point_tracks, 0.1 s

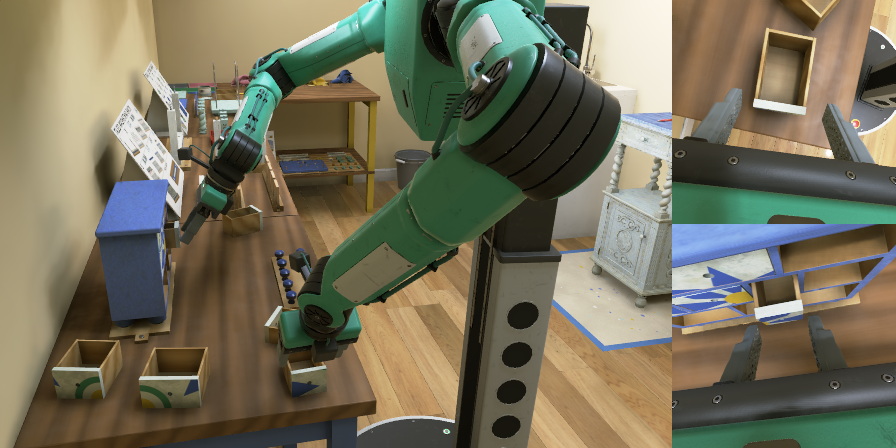R -314 18 1235, -57 79 21, -20 -38 90, 46. L -40 205 922, -17 57 81, 96 -10 27, 79. Base. Camera 625, 1 -92 -39
0: (216.3, 185.6, 1.210)
1: (185.8, 237.7, 1.205)
2: (186.8, 225.4, 1.265)
10: (320.7, 319.7, 0.826)
11: (339.5, 347.6, 0.936)
12: (278.7, 357.9, 0.909)
base: (0.000, 0.000, 0.000)

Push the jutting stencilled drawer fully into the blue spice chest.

0: (218.7, 185.9, 1.211)
1: (188.2, 238.0, 1.206)
2: (189.1, 225.6, 1.266)
10: (320.5, 319.7, 0.826)
11: (339.4, 347.7, 0.936)
12: (278.6, 357.9, 0.909)
